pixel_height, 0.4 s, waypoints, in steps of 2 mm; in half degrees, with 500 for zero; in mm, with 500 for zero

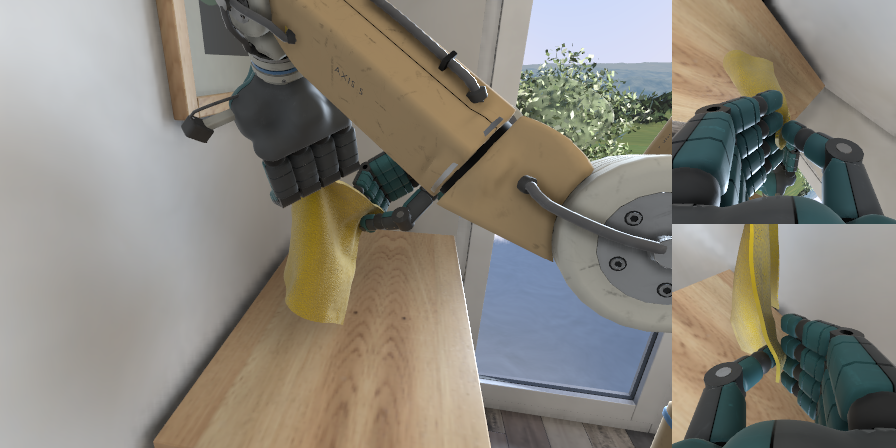R 59 250 664, -81 57 -11, -37 -37 85, 0, tips 0 -16 181, 43 7 184, 14 7 184, -14 7 184, -43 7 184. L -49 137 535, 2 77 64, -51 -54 67, 0, tips 0 11 177, 43 -12 183, 14 -12 183, -14 -12 183, -43 -12 183. Camera 1423, 0 38 93, 100 0 0

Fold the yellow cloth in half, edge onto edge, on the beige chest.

R381200599523485491500t500511495i500496498m500496498r500496498l500496498 L307186634492499506500t500499499i500501500m500501499r500501499l500501499
